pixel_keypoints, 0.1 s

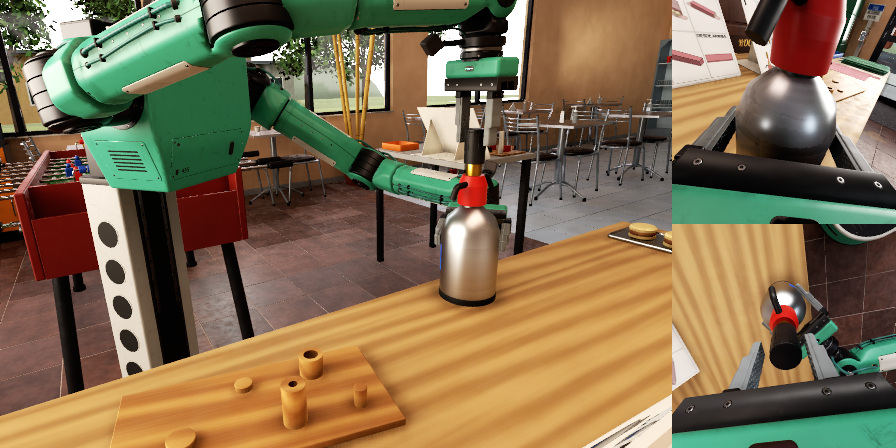R 232 -145 716, 4 95 31, -50 -26 83, 49. L 239 29 770, -39 42 -82, -92 -9 39, 99. Camera 370, -4 -95 -29

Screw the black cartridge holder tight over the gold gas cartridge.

R643253501659369518618368483 L639483500601519498664528503
